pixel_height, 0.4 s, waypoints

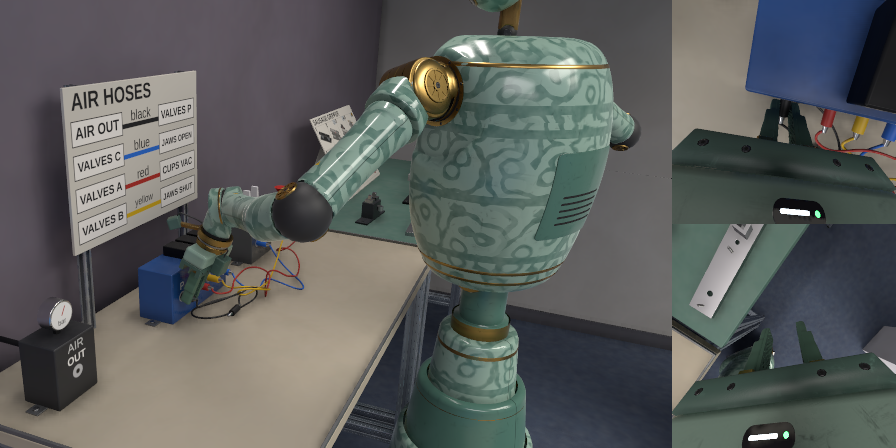R 463 476 1775, -8 94 33, 86 -11 51, 34. L -260 569 1161, -36 93 4, 32 8 94, 14. Base. Camera 625, 2 32 95, 100 -6 0

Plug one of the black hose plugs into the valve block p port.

R483188149 L190294056500500500515 B500500500
